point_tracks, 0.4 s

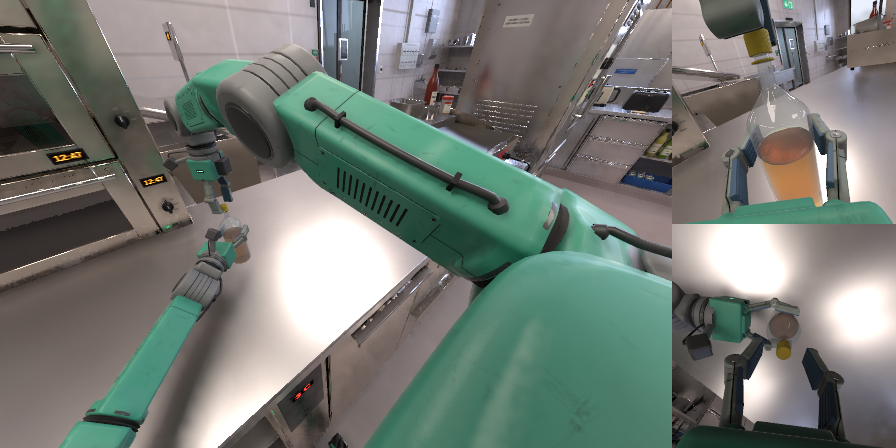R -306 -55 603, 0 80 61, 7 -60 79, 50. L -305 15 671, 3 -61 79, 100 2 -2, 56. Base. Camera 1410, 0 -79 -61
0: (206.0, 159.5, 0.531)
1: (215.0, 209.8, 0.576)
2: (227.3, 196.0, 0.631)
10: (214.7, 257.4, 0.576)
11: (245.7, 228.5, 0.670)
12: (220.4, 227.9, 0.672)
base: (0.000, 0.000, 0.000)

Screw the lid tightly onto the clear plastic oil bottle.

0: (203.5, 147.2, 0.513)
1: (210.4, 202.7, 0.548)
2: (227.8, 184.8, 0.623)
10: (214.8, 257.5, 0.576)
11: (244.2, 228.5, 0.670)
12: (222.0, 228.0, 0.672)
